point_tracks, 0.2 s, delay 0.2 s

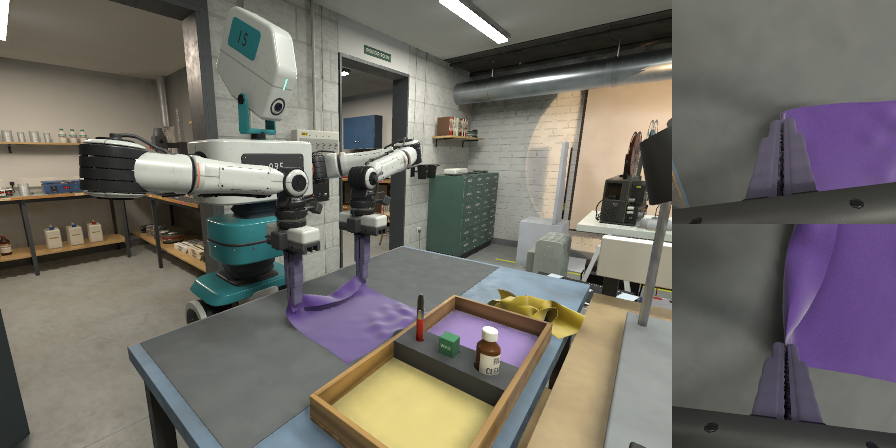R -93 166 727, 1 98 20, 72 13 -68, 2. L 72 135 885, 1 98 20, 72 13 -69, 2. Base. Camera 364, -1 -98 -20
0: (291.6, 245.1, 0.702)
1: (290.7, 295.2, 0.734)
2: (296.9, 298.1, 0.719)
10: (361.2, 229.5, 0.861)
11: (364.3, 273.2, 0.877)
12: (358.0, 271.3, 0.893)
base: (0.000, 0.000, 0.000)

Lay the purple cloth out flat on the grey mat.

0: (285.2, 254.2, 0.724)
1: (284.5, 302.3, 0.757)
2: (290.7, 305.3, 0.741)
10: (354.6, 237.0, 0.882)
11: (357.8, 279.7, 0.898)
12: (351.6, 277.6, 0.914)
